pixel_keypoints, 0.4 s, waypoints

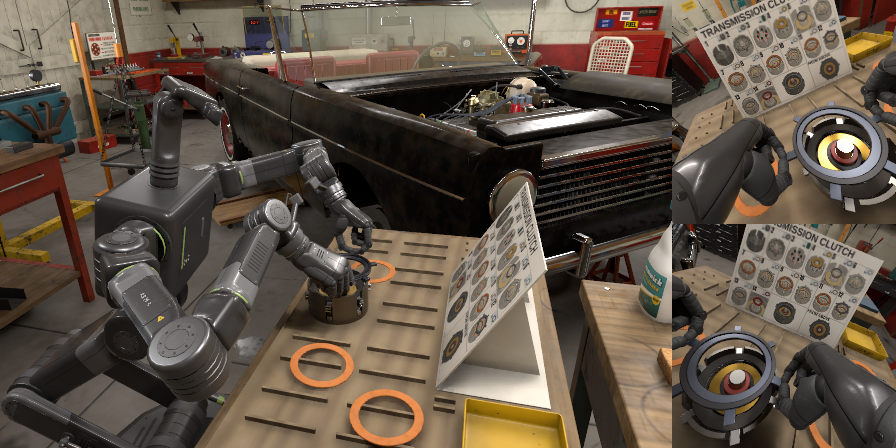R -3 141 1038, 12 75 65, 96 9 -28, 0, tips 17 40 106, 19 51 108, 7 44 68, -10 41 61, -21 40 55. L 42 77 1180, -6 99 12, -96 -9 25, 0, tips 16 -40 106, 19 -51 108, 7 -44 68, -10 -41 60, -21 -40 55. Base. Camera 642, -3 -92 -40

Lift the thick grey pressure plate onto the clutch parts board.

R507528522509587520518588520t501502499i501498499m500500500r500500500l500500500 L532468513525540513533542513t501498499i500502499m500500501r499501500l500500500
